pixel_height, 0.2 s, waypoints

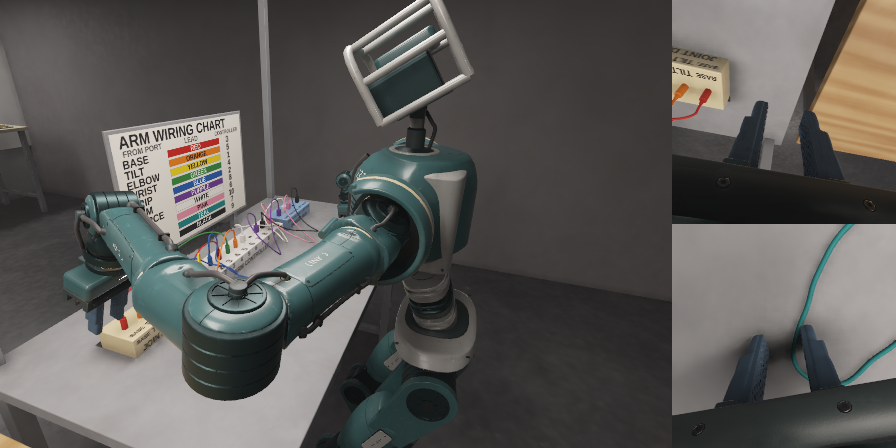R 84 583 1321, 19 98 -9, -46 0 -89, 30. L -366 386 493, -32 94 12, -33 0 -94, 30. Base. Camera 598, 1 39 92, 100 -3 0

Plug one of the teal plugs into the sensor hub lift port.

R352228025 B500500500
